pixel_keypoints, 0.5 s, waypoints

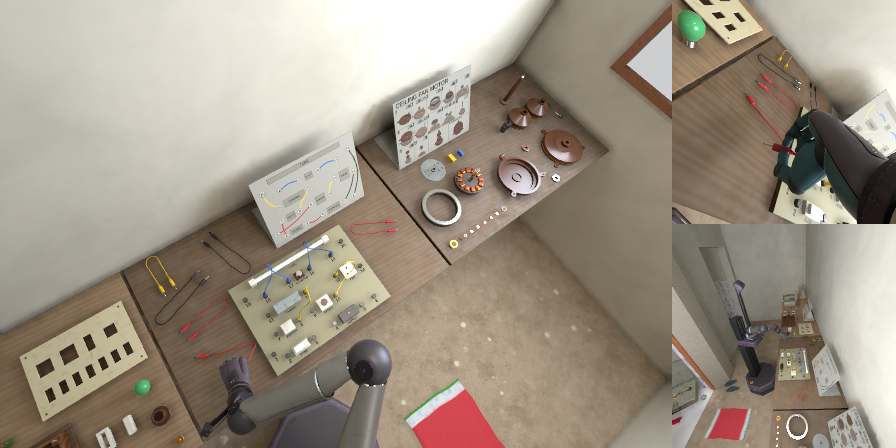R -297 453 1100, 2 32 95, -57 -77 28, 1, tips 18 35 106, 19 56 108, 6 45 63, -10 43 56, -21 42 51. Base. Camera 1323, 9 -40 -91

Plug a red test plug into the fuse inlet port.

R424730515443702517440698513t500505498i501495497m500500500r500500500l500500500 B500500500
